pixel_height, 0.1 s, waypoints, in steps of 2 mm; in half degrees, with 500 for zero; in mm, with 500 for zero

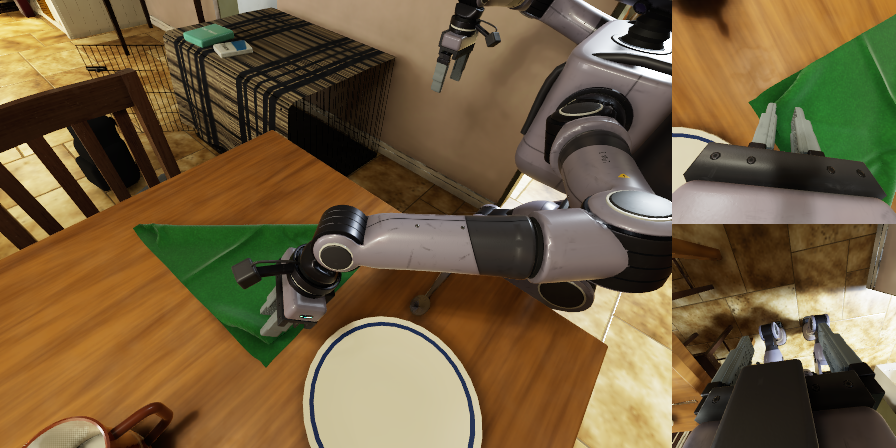R 327 389 885, 0 100 0, 68 0 73, 94. L -72 475 219, -46 89 -7, -16 0 99, 24. Camera 1278, 4 75 66, 100 -6 0

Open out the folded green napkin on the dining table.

R446080444 L273317399501476500500
